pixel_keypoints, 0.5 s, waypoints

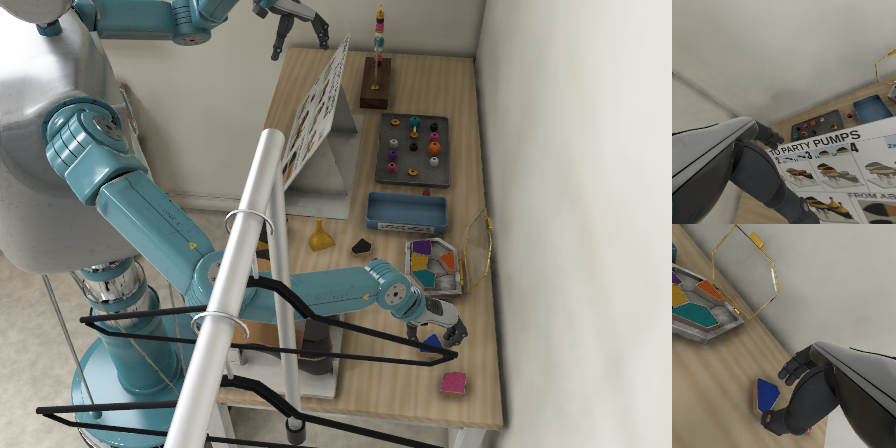R 185 221 1204, 0 70 72, 100 -5 5, 49, tips 15 15 124, 21 78 125, 4 79 126. L -79 -384 1374, 0 70 72, -91 30 -30, 96, tips 15 12 123, 21 -106 124, 4 -106 125. Base. Camera 1064, 0 -70 -72

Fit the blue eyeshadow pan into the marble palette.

R600627519573684517614679518t500495500i500506500m500505500 L461161500 B500500500
